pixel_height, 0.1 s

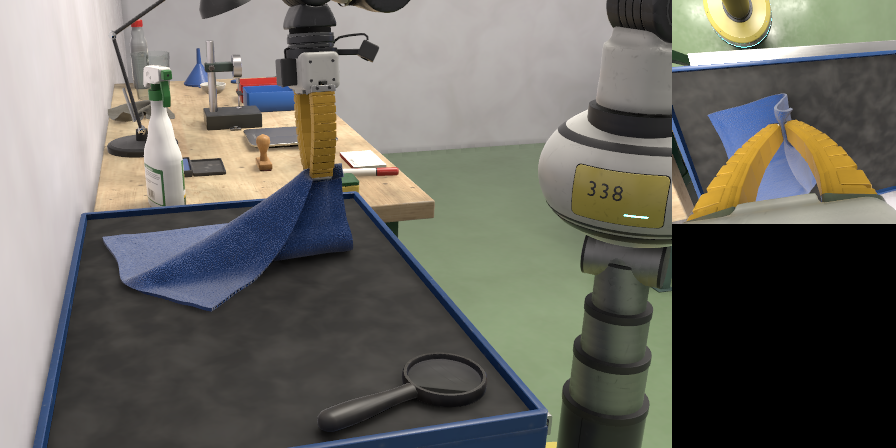R -26 307 1007, 5 99 -15, 32 -15 -93, 4. Camera 421, 0 35 94, 100 0 0

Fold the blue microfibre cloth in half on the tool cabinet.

R307179093495501498501
